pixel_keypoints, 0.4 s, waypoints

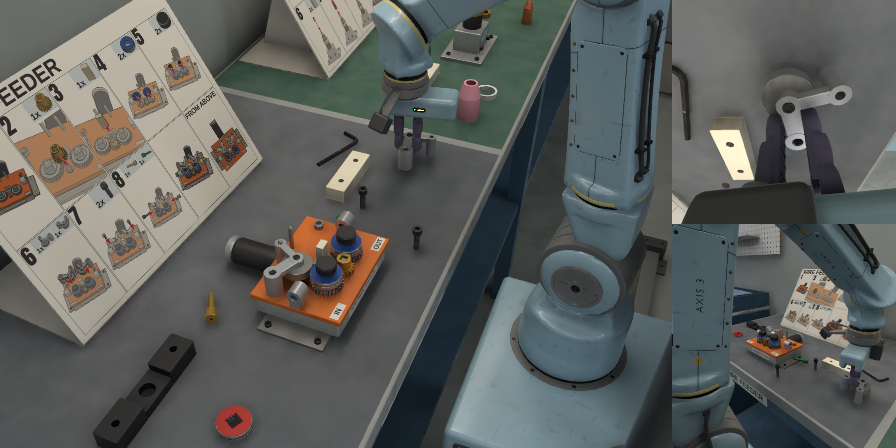R 103 -130 1130, 3 75 66, 97 13 -19, 14. Camera 698, -3 -75 -66

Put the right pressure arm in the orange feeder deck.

R554270453547380451558374462
